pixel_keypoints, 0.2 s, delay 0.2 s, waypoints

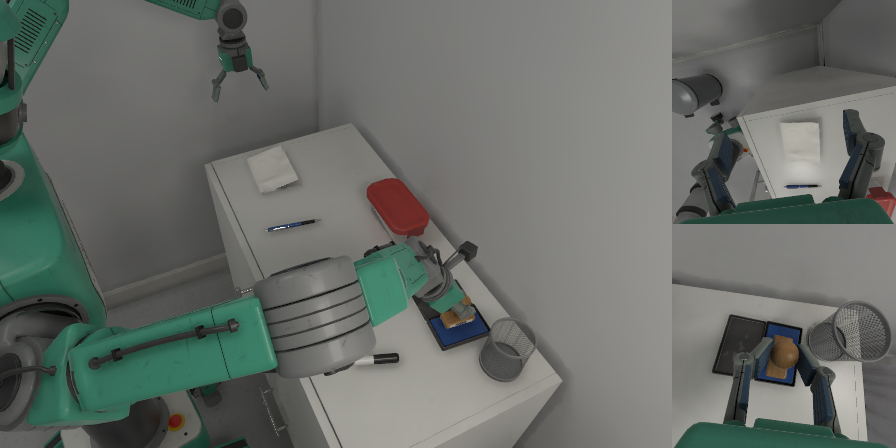R 239 149 946, 57 38 72, 34 69 -64, 27. L -250 -341 1309, -1 68 73, 90 -31 30, 116. Base. Camera 1709, 1 -68 -73

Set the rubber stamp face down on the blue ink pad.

R597591508619607504629630511 L398242500429296501380314500 B500500500
